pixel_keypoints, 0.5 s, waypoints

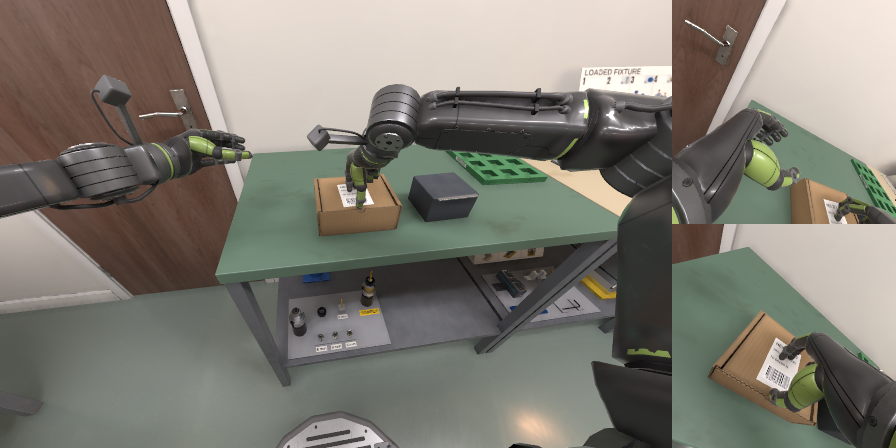R 47 -66 509, 0 74 68, -15 -67 73, 54, tips 15 18 124, 24 81 125, 6 92 125, -10 40 61, -21 40 55. L -198 -159 470, 84 -8 54, 48 58 -66, 51, tips 15 -14 124, 21 -80 125, 4 -80 125, -12 -80 121, -27 -82 109. Base. Head -8 41. Camera 1233, 0 -75 -66

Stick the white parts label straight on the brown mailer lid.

R524382496523470511518450479t500512498i499490499m500486499r500501497l500502496 L335376500409394505402378496t500500500i500500500m500500500r500500500l500501500 B500500500
